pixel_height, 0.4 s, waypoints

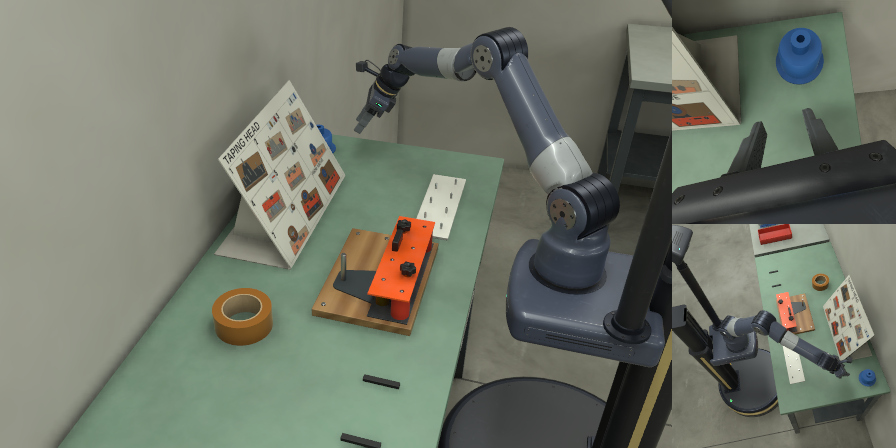R 58 879 1710, -50 86 12, 13 -7 99, 46. Base. Camera 997, -1 58 81, 100 1 0

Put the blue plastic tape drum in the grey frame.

R321118101501529537500 B500500500
